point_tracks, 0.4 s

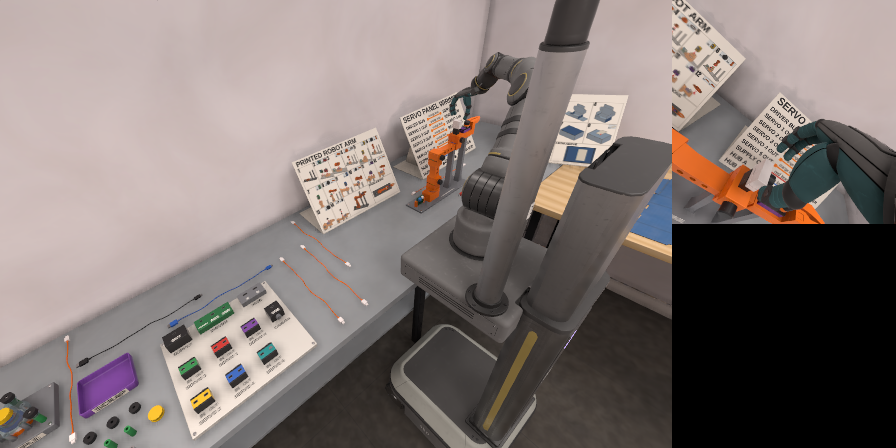R 472 -418 1177, 7 76 65, -49 -54 68, 44, tips 13 11 104, 20 68 105, 5 67 105. Base. Camera 785, -11 -78 -62
0: (464.9, 80.5, 1.099)
1: (464.9, 116.2, 1.155)
2: (452.2, 111.2, 1.199)
3: (0.013, 0.011, 0.104)
4: (0.020, 0.068, 0.105)
5: (0.005, 0.067, 0.105)
base: (0.000, 0.000, 0.000)

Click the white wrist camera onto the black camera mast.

0: (479.8, 68.7, 1.041)
1: (482.4, 108.2, 1.087)
2: (462.1, 101.0, 1.150)
3: (0.013, -0.005, 0.104)
4: (0.020, 0.084, 0.105)
5: (0.005, 0.084, 0.105)
